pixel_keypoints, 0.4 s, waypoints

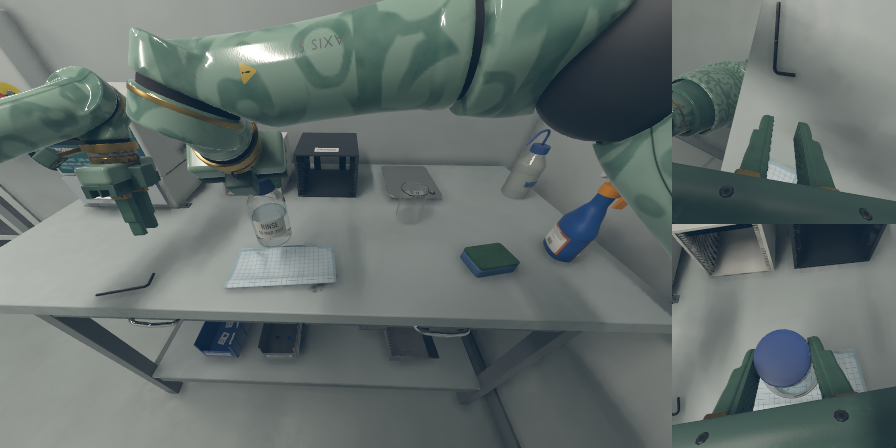R -130 -72 383, -8 14 99, 99 -9 10, 46. L -370 2 433, 2 90 43, -8 -42 90, 22. Camera 1302, 0 -76 -64

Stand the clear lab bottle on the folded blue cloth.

R387465614389494567421485582 L282406499
